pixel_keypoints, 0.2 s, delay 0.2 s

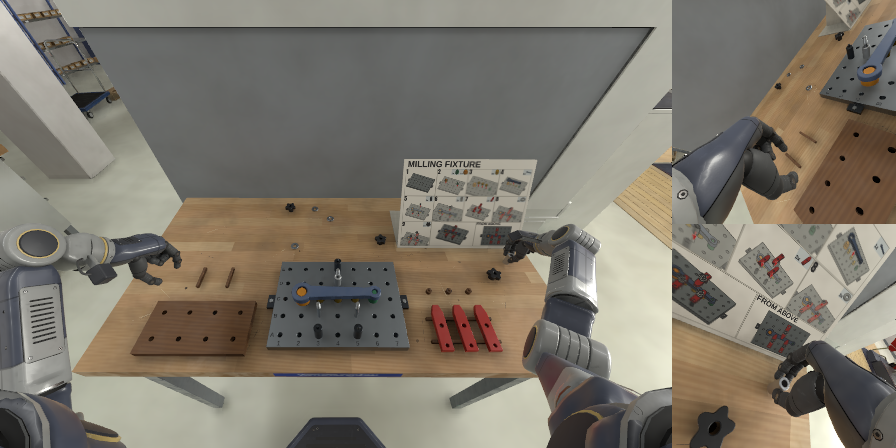R 567 105 798, 0 69 72, 26 -69 67, 12, tips 16 33 124, 24 59 125, 6 60 125, -10 40 60, -21 40 54. L -398 113 577, 0 70 72, -44 65 -63, 20, tips 15 -22 124, 15 -71 126, 6 -43 74, -10 -40 66, -21 -39 59. Base. Head 0 46. Camera 1531, 0 -70 -72

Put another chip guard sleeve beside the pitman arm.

R695499453674542462672535453t500512496i499494498m500493497r500501497l500501497 L302520500325578504337562496t500500500i500500500m500500500r500500500l499500500 B500500500
